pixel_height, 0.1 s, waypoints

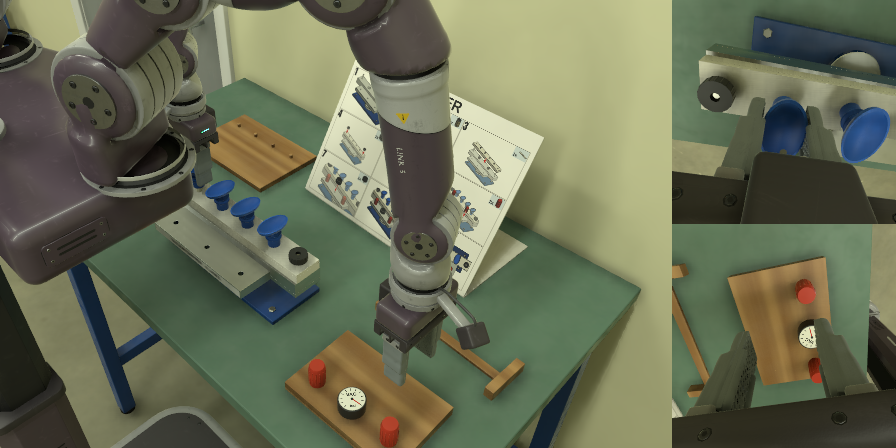R 94 665 510, 0 100 0, -70 0 -72, 50. L -244 678 924, 0 100 0, 72 0 -70, 32. Base. Camera 838, 0 65 76, 100 0 0

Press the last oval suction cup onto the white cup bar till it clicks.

R409357173500500499500 L195173155500500500493 B500500500
